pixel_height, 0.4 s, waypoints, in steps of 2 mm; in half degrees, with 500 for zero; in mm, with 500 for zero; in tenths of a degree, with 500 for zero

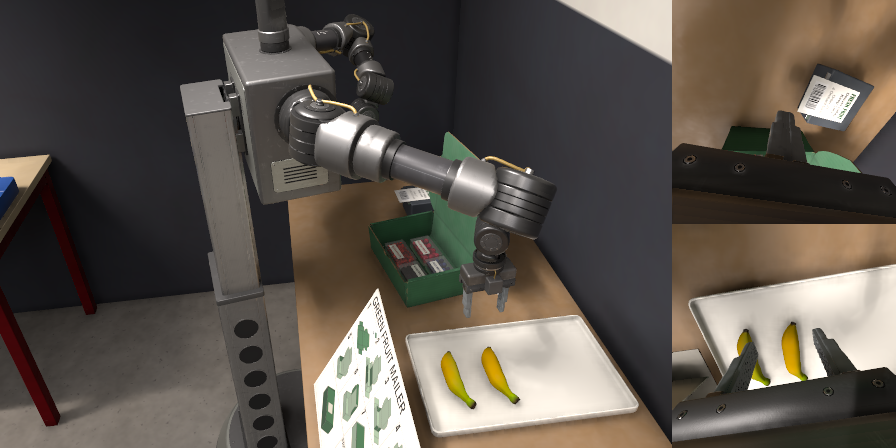R 286 925 1032, 0 100 0, 98 0 18, 68. L 84 883 1610, 20 98 5, 94 -20 27, 0. Base. Camera 1835, -3 55 84, 100 5 0

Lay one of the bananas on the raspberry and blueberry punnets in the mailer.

R496349433500501500500 L378173476 B500500500
